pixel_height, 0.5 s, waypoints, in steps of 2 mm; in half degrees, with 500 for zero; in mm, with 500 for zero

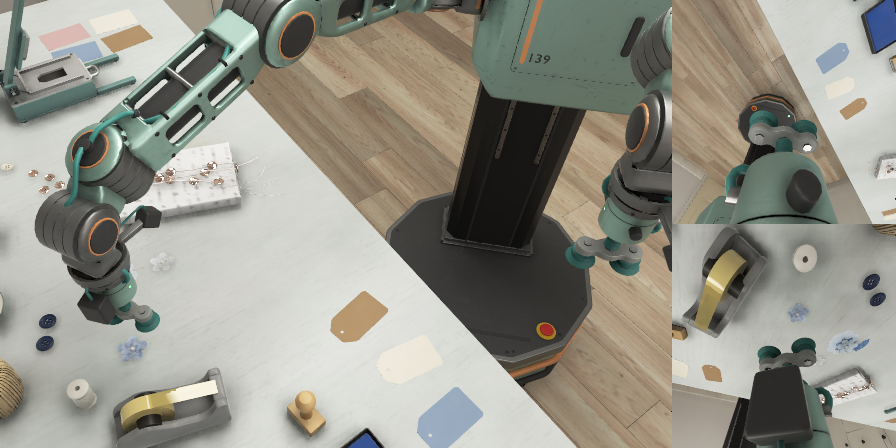R -264 707 419, 7 100 -2, -96 7 27, 40. L 308 541 401, 0 100 0, -98 0 19, 40. Camera 1554, 1 77 64, 100 -2 0

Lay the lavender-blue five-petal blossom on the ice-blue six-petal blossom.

R146350378 L601259507
